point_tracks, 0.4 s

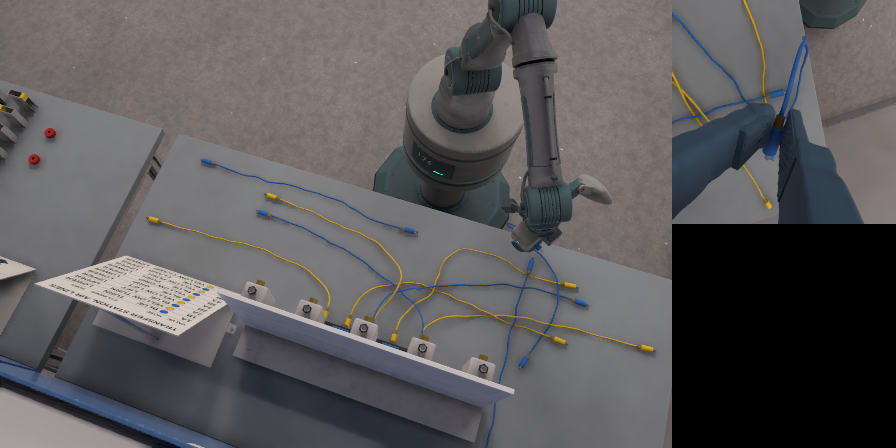R 444 34 1315, 22 29 93, 76 -65 2, 10. Base. Camera 1437, -5 -37 -93
0: (538.8, 222.7, 1.203)
1: (527.9, 242.4, 1.315)
2: (538.1, 233.7, 1.316)
base: (0.000, 0.000, 0.000)

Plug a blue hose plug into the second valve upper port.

0: (494.3, 242.9, 1.209)
1: (486.7, 262.5, 1.319)
2: (497.2, 258.2, 1.317)
